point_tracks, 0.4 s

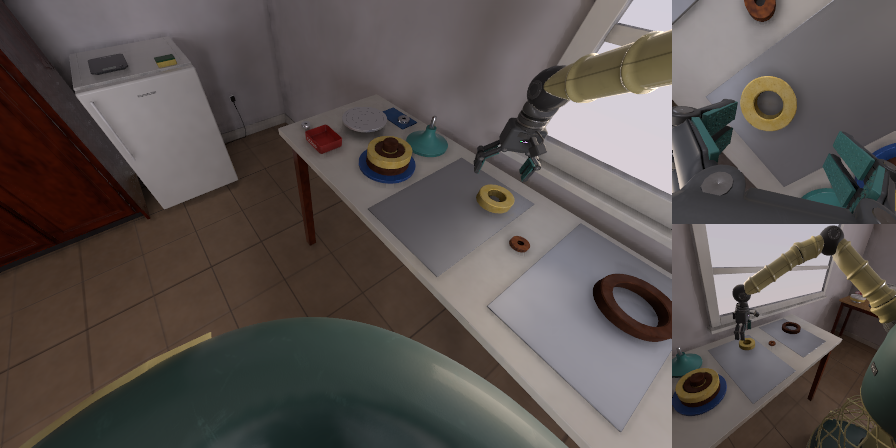R 463 -148 742, 0 62 79, -96 -22 16, 112. Camera 602, 0 -62 -79
0: (521.7, 133.4, 0.648)
1: (522.8, 175.1, 0.732)
2: (473.4, 166.6, 0.753)

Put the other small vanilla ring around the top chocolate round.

0: (523.8, 152.8, 0.676)
1: (525.0, 190.9, 0.759)
2: (477.1, 182.4, 0.781)
